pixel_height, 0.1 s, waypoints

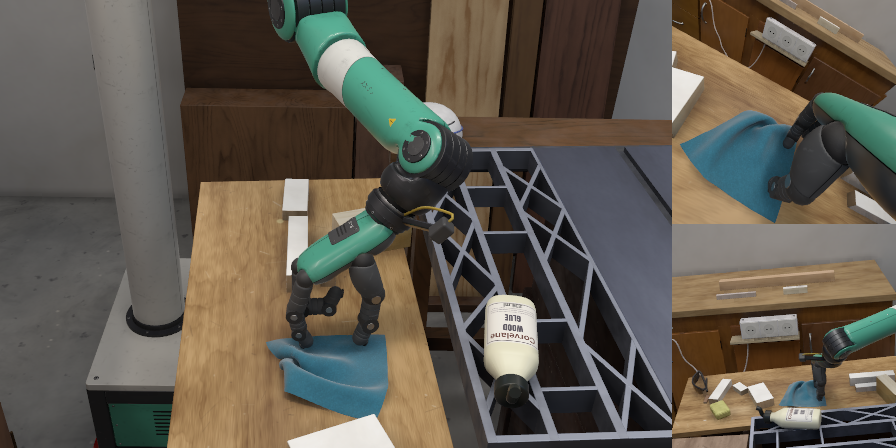R 9 698 788, 1 99 -13, -100 0 -10, 31, tips 22 22 153, 22 93 154, 9 54 93. Camera 718, 1 56 83, 100 -2 0

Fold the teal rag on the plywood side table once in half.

R327330017506485502499t499500500i500500500m500500500
